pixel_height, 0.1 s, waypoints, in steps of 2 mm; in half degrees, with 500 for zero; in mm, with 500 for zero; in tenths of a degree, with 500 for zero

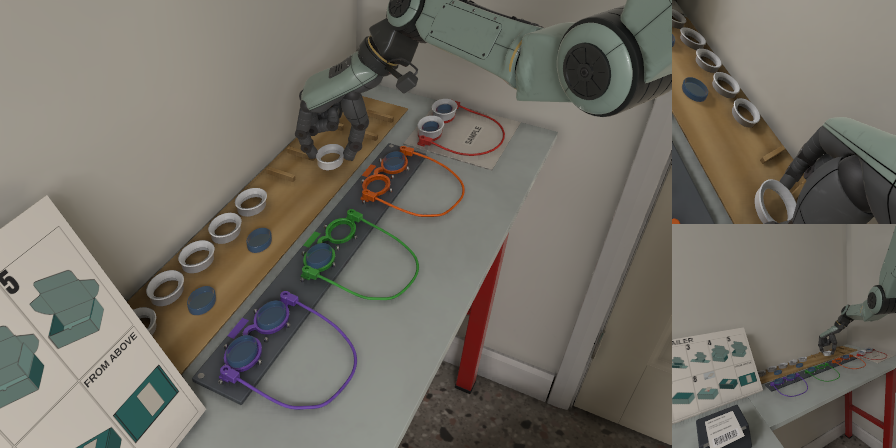R -10 634 902, -1 100 0, -100 -1 7, 23, tips 19 27 149, 20 85 150, 8 53 77, -14 50 69. Base. Camera 1428, 0 66 75, 100 0 0

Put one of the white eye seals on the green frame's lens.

R327160403500501500486t500509499i501491499m500500500r500502498 B500500500
